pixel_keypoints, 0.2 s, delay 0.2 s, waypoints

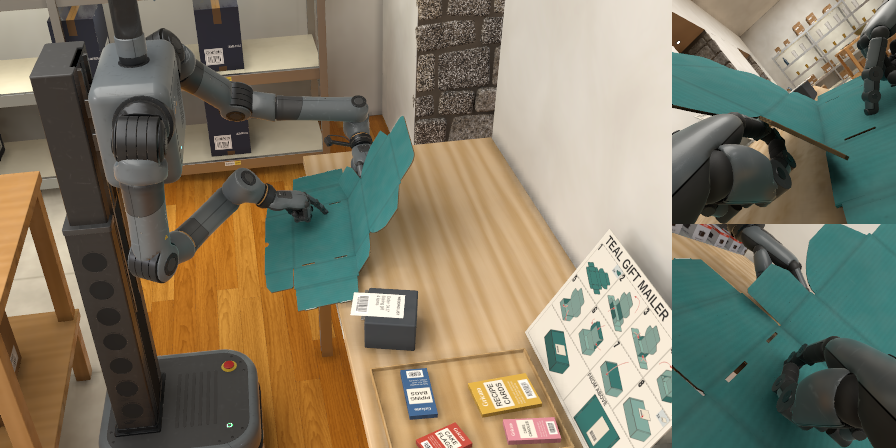R -88 -4 2139, 30 73 61, 93 -36 -2, 0, tips 35 77 95, 30 112 120, 6 40 65, -13 38 59. L 81 -91 2212, 12 99 7, -16 -5 99, 0, tips 35 -77 94, 29 -109 121, 6 -40 65, -13 -37 59. Base. Camera 2021, -3 -82 -57

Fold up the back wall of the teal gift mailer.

R455446501464499501471496501t500500500i500501500m500500501r500500500 L524391505528455502530455502t500500500i500500500m500500501r500501501
